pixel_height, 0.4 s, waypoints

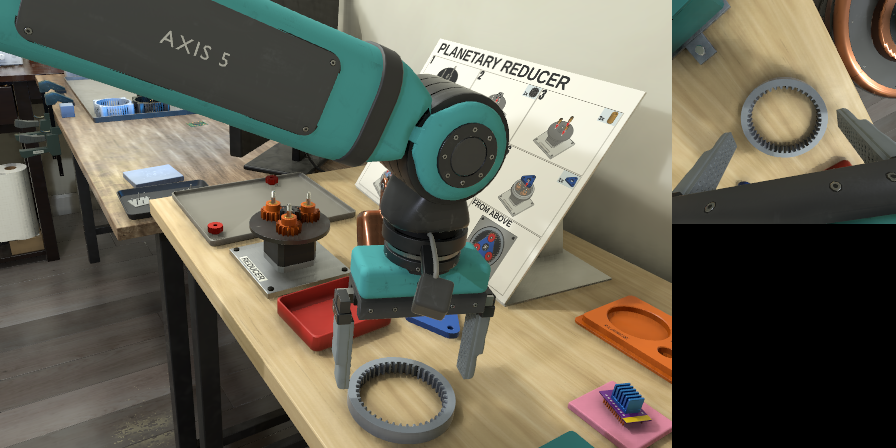R 83 348 418, 0 100 0, -98 0 -17, 110. Camera 394, 2 43 90, 100 -5 0

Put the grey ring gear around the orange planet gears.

R400389016
